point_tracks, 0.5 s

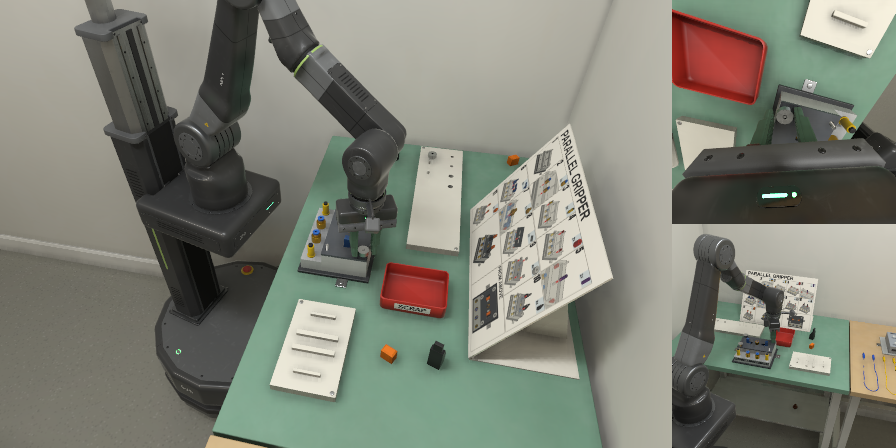R 57 50 968, 0 73 68, -99 10 -10, 29. Base. Camera 774, -1 -73 -68
0: (365.6, 202.8, 0.887)
1: (374.8, 246.4, 0.971)
2: (351.2, 248.9, 0.966)
base: (0.000, 0.000, 0.000)

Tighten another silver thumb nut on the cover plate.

0: (365.4, 202.6, 0.887)
1: (367.8, 246.9, 0.970)
2: (358.2, 247.9, 0.968)
